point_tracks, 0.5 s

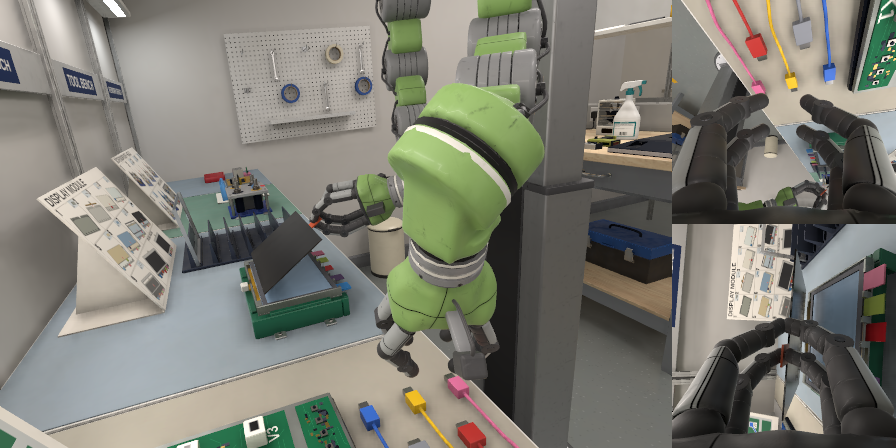R -33 -16 774, -91 27 30, 39 80 46, 0, tips 18 -4 145, 18 5 146, -18 6 145, -18 -5 146. L 103 137 434, 8 71 70, -100 10 2, 31, tips 18 23 146, 18 -23 146, -18 -23 146, -18 22 146. Base. Camera 371, -10 -95 -30
0: (376.3, 196.7, 0.738)
1: (316.0, 210.7, 0.769)
2: (320.2, 219.0, 0.778)
3: (0.018, -0.004, 0.145)
4: (0.018, 0.005, 0.146)
5: (-0.018, 0.006, 0.145)
6: (-0.018, -0.005, 0.146)
10: (440.1, 281.2, 0.350)
11: (405.8, 350.4, 0.435)
12: (452.2, 346.3, 0.434)
13: (0.018, 0.023, 0.146)
14: (0.018, -0.023, 0.146)
15: (-0.018, -0.023, 0.146)
16: (-0.018, 0.022, 0.146)
base: (0.000, 0.000, 0.000)

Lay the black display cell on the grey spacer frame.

0: (375.0, 205.3, 0.744)
1: (315.1, 218.9, 0.775)
2: (319.3, 227.1, 0.784)
3: (0.018, 0.025, 0.125)
4: (0.018, -0.036, 0.112)
5: (-0.018, -0.034, 0.114)
6: (-0.018, 0.036, 0.113)
10: (440.3, 281.2, 0.350)
11: (405.9, 350.4, 0.435)
12: (452.3, 346.2, 0.434)
